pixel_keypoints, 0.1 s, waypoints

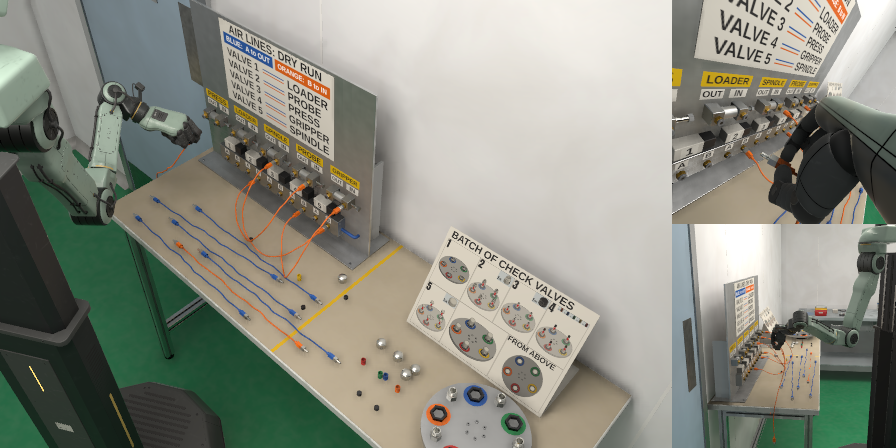R -443 -243 2006, 33 58 75, 91 1 -41, 0, tips 23 42 129, 25 67 131, 8 54 75, -14 52 68. Base. Camera 1464, 0 -71 -70

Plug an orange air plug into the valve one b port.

R356368539368408538372410537t502518490i504482488m500501499r500499500 B500500500
